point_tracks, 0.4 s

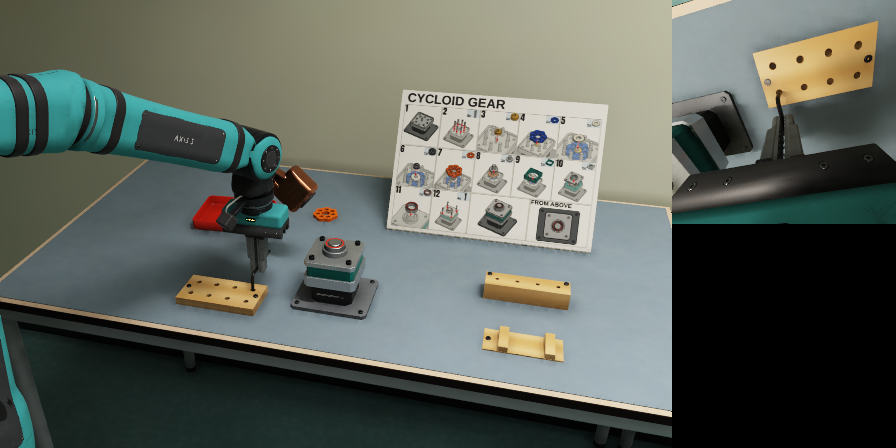R -143 74 1287, 0 87 49, -97 -12 22, 4. Camera 749, -1 -87 -49
0: (253.8, 205.8, 1.228)
1: (263.9, 263.8, 1.284)
2: (251.7, 262.1, 1.290)

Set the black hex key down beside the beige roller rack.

0: (254.4, 208.8, 1.235)
1: (263.1, 266.9, 1.289)
2: (253.0, 265.6, 1.294)
